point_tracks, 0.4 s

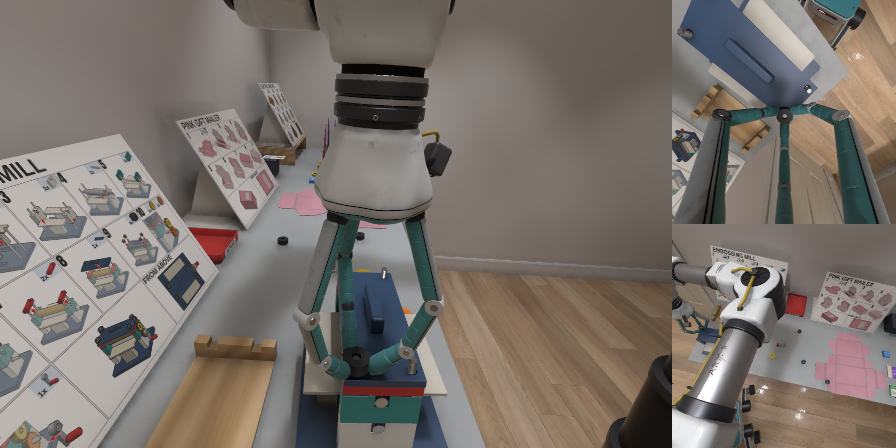R 18 119 308, -5 92 38, 23 38 -89, 18, tips 0 -15 198, 14 8 199, -14 9 199. Base. Camera 364, 5 -92 -38
0: (366.1, 234.2, 0.262)
1: (348.9, 340.9, 0.326)
2: (360.9, 372.3, 0.291)
3: (0.000, -0.015, 0.198)
4: (0.014, 0.008, 0.199)
5: (-0.014, 0.009, 0.199)
base: (0.000, 0.000, 0.000)

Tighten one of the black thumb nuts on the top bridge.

0: (366.8, 233.5, 0.261)
1: (354.1, 346.2, 0.318)
2: (356.7, 365.7, 0.296)
3: (0.000, 0.006, 0.191)
4: (-0.016, -0.009, 0.185)
5: (0.014, -0.005, 0.186)
